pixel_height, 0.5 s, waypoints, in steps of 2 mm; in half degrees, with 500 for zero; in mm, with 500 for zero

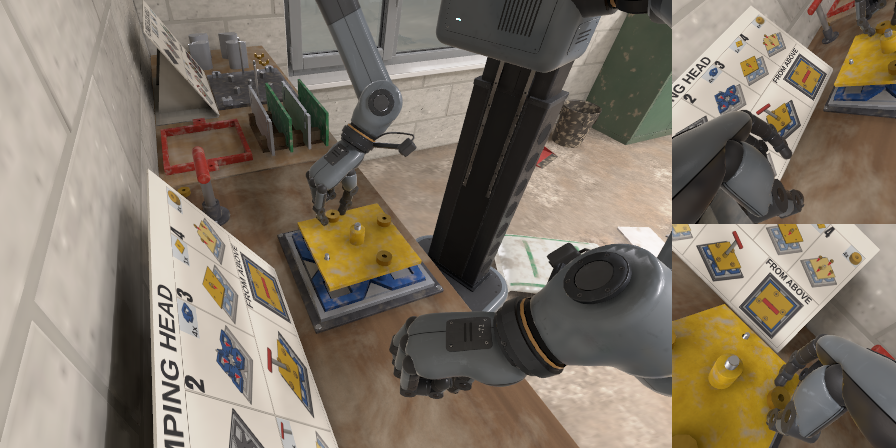R 3 461 554, 0 100 0, -86 0 -52, 15, tips 17 25 123, 25 68 125, 6 45 64, -14 43 56. L 115 410 202, 0 100 0, 97 0 -23, 24, tips 17 -19 124, 26 -74 125, 6 -44 75, -13 -41 66. Camera 1324, 2 66 75, 100 -2 0

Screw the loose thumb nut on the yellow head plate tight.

R330212432499378499503t500498500i501502500m500499510r500497509 L427375457500500500501t500500500i500500500m500500500r500500500
